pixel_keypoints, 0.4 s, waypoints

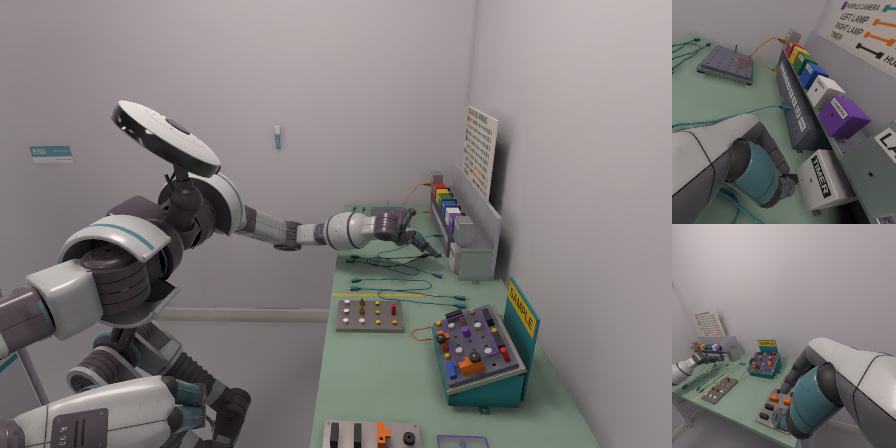R -194 217 472, 7 37 93, 98 -18 0, 13, tips 22 34 153, 23 81 155, 8 54 93. L 373 111 1519, 79 61 5, -6 16 -98, 0, tips 23 -43 153, 24 -72 155, 9 -56 79. Base. Camera 786, -4 -92 -40

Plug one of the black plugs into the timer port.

R278780500322773500353765500t500500500i500500500m500500500 L574516498599544503598543497t501493498i501507498m500500500 B500500500
